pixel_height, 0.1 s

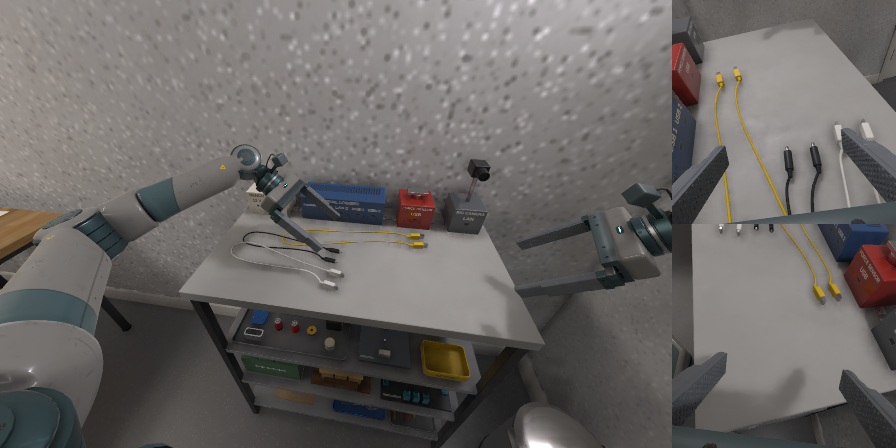R 389 377 364, -53 76 38, 49 -9 87, 128. L -26 404 519, 75 62 -24, -30 0 -95, 128. Base. Head 20 36. Camera 477, 0 60 80, 100 0 0

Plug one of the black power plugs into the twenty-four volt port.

R520270083500500500500 L326234056 B500500500
